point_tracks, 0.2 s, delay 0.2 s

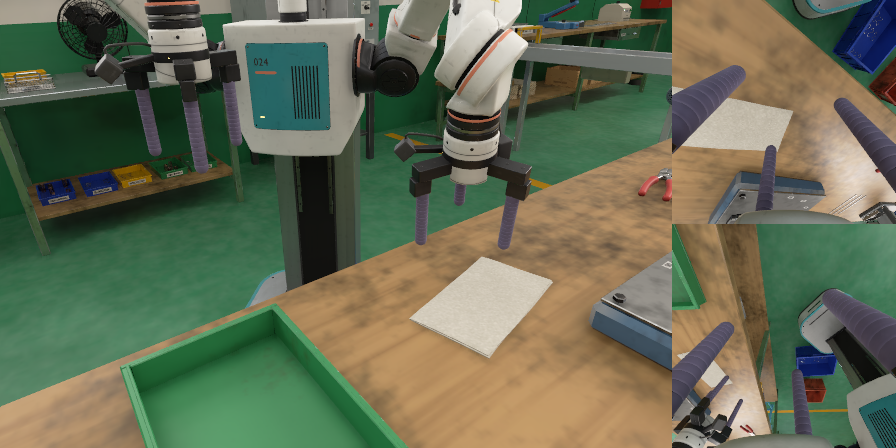R -193 -104 620, 3 89 46, -98 -6 18, 116. L 186 2 660, 9 78 63, 18 -63 76, 116. Camera 1198, -3 -89 -46
0: (180.8, 57.6, 0.565)
1: (242.9, 150.1, 0.608)
2: (152.8, 147.0, 0.632)
10: (468.0, 153.8, 0.585)
11: (458.3, 197.4, 0.712)
12: (461.8, 255.5, 0.609)

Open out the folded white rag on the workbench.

0: (180.8, 57.7, 0.565)
1: (242.9, 150.2, 0.608)
2: (152.9, 147.0, 0.633)
10: (475.9, 167.0, 0.561)
11: (476.4, 217.8, 0.678)
12: (453.3, 271.8, 0.580)
